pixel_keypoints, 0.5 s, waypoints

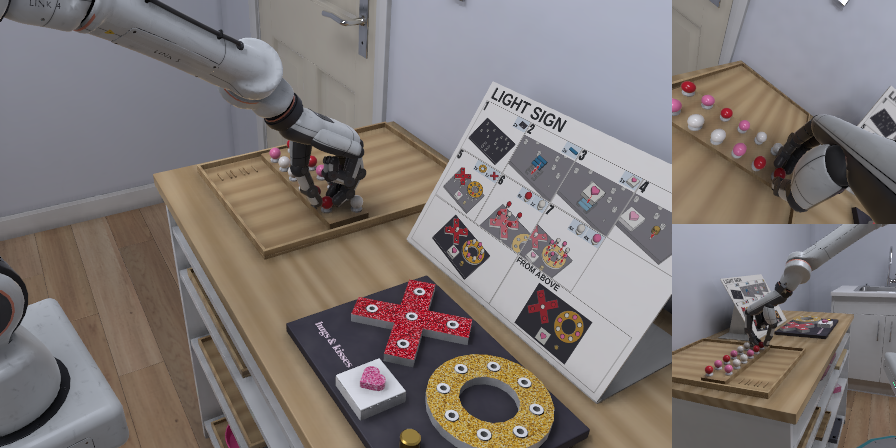R -19 -50 1158, 0 84 54, 89 -25 39, 14, tips 21 50 175, 33 85 177, 8 85 177, -14 59 81, -31 59 73. Base. Camera 639, 0 -84 -54

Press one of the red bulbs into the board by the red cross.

R487367502482460503495456500t501509497i499497499m500497499r499500504l501498504 B500500500
